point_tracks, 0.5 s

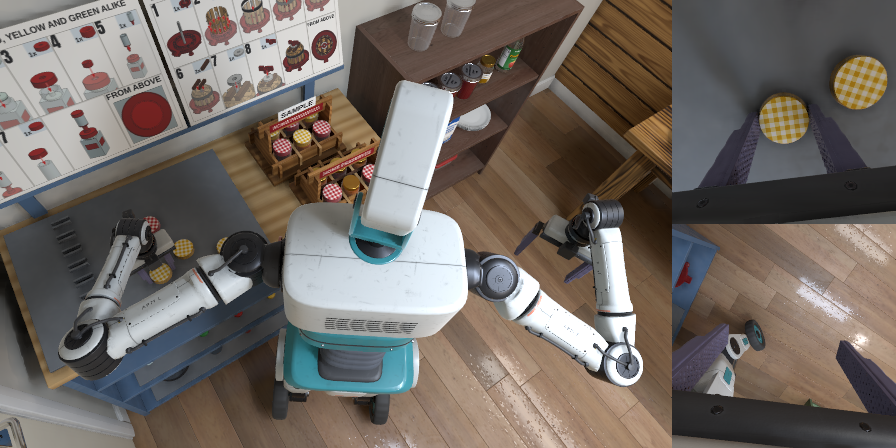R 538 103 1186, -8 47 88, 84 50 -20, 128. L -485 132 1263, -11 44 89, 78 -52 35, 58. Base. Camera 2054, 8 -48 -88
0: (567.0, 242.4, 1.081)
1: (516.5, 248.0, 1.201)
2: (569.7, 277.8, 1.171)
10: (147.8, 254.5, 1.156)
11: (171.6, 263.1, 1.277)
12: (145.9, 278.9, 1.249)
base: (0.000, 0.000, 0.000)

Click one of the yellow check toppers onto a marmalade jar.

0: (567.0, 242.5, 1.081)
1: (516.5, 248.0, 1.201)
2: (569.7, 277.9, 1.171)
10: (163.6, 227.1, 1.147)
11: (184.6, 239.4, 1.266)
12: (162.1, 252.5, 1.242)
